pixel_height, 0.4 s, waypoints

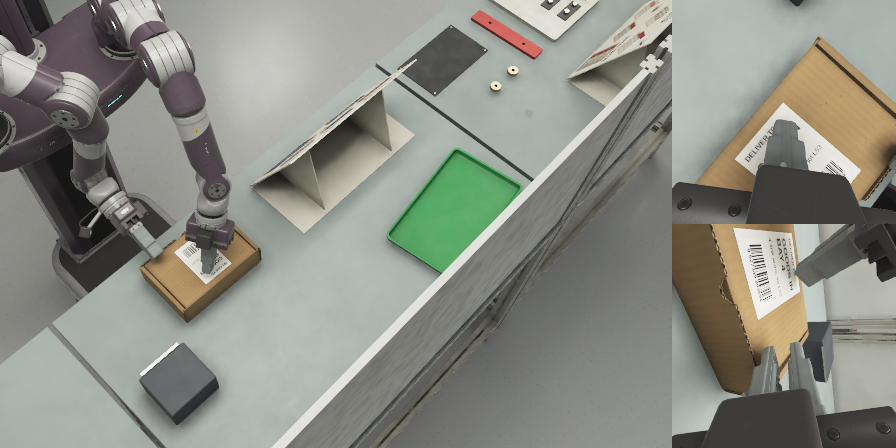R -353 1487 755, 66 41 -63, 29 -91 -29, 13. L -231 1487 722, -11 89 -43, -97 0 25, 0. Base. Camera 1578, 3 87 49, 100 -4 0

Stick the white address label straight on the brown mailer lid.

R127270110523501524500 L198258079500500500501 B500500500
